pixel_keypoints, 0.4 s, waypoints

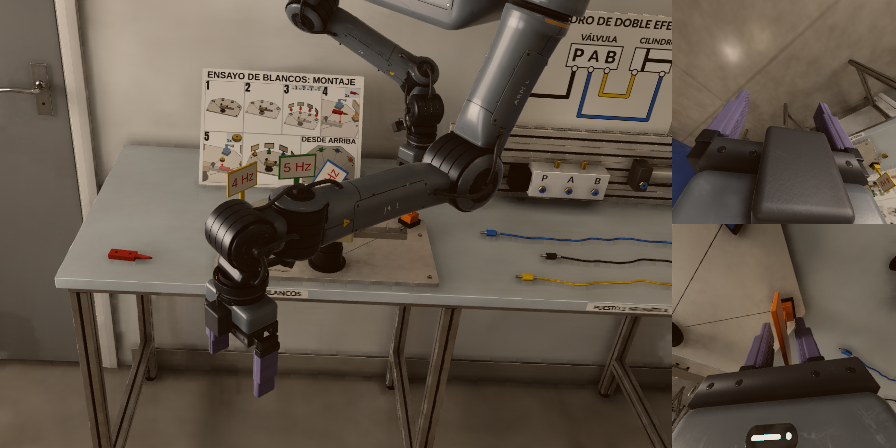R 185 -80 1717, -7 85 53, 73 -32 61, 32. L -129 189 977, -7 85 53, -67 -43 61, 94. Base. Camera 925, 7 -85 -53

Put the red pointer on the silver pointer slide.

R584352484568428481588415488 L405601500 B500500500
